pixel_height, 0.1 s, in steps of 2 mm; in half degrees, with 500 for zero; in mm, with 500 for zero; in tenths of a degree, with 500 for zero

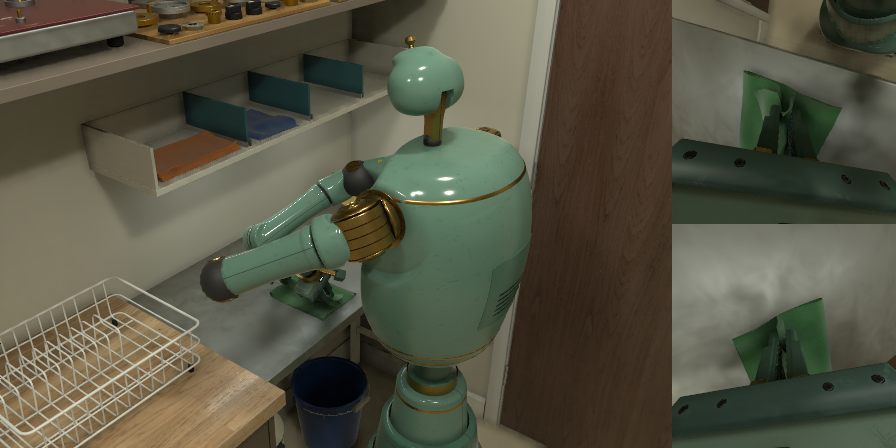R -150 1016 1558, 22 86 46, 53 -50 68, 7. L -32 1016 1468, 31 87 40, -53 50 -68, 12. Base. Camera 1919, 0 48 88, 100 1 0

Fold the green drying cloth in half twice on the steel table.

R284277451500500499501 L326295452500500500495 B500500500
